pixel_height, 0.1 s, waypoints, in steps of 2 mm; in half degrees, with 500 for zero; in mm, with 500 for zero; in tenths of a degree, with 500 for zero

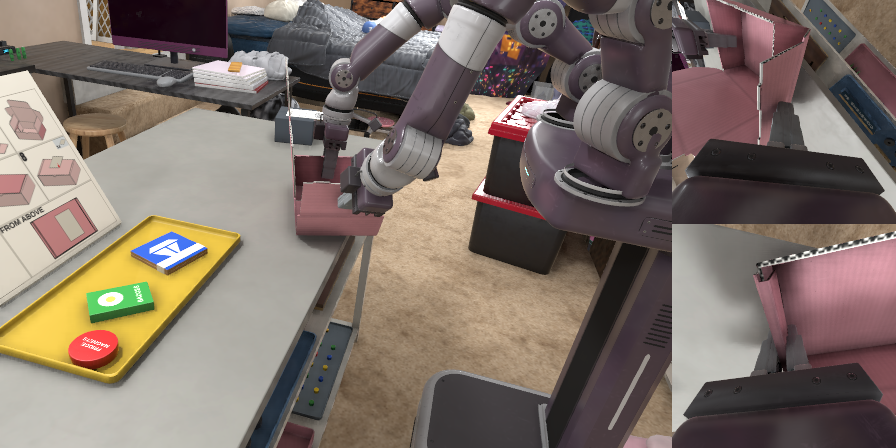R 22 440 1074, -8 100 -1, 10 0 -99, 13. L 56 369 771, -30 69 66, 8 70 -71, 0. Base. Camera 1283, 5 47 88, 100 -10 0

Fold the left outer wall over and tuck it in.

R326171421500501499487 L347191462500501500511 B501500500
